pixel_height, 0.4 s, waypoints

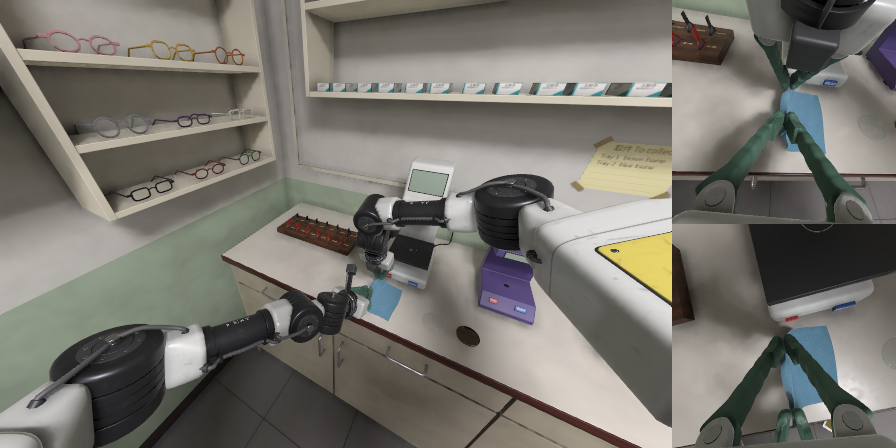R 160 585 592, 23 90 36, 83 0 -55, 1. L 101 583 509, 47 53 71, 83 0 -55, 1. Camera 646, 0 53 85, 100 0 0

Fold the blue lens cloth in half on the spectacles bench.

R386276064499500500501 L373293066500500500503
